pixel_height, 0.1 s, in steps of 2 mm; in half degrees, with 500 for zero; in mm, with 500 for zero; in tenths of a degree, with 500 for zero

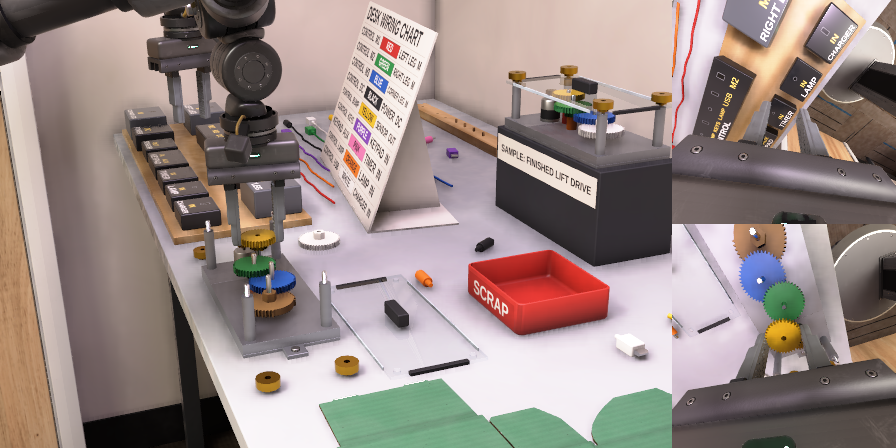R -111 393 1042, 0 100 0, -99 0 -16, 41. L -240 318 1390, 0 100 0, -81 0 -59, 35. Base. Camera 1272, -1 35 94, 100 3 0

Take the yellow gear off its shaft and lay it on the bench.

R256227442500500500496 L191112477 B500500500
